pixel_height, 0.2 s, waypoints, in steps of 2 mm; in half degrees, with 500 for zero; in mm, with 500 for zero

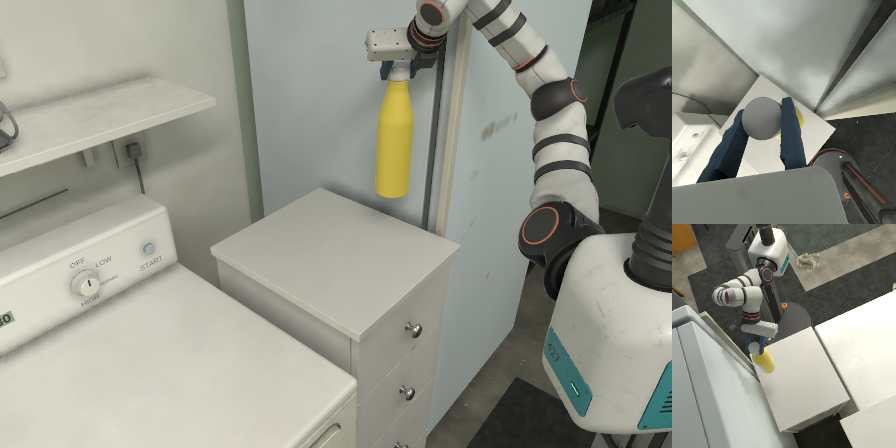R 142 289 1018, -12 72 68, 98 0 18, 44. Camera 1667, 0 54 84, 100 1 0

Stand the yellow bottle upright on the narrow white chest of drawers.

R408080679500500501491
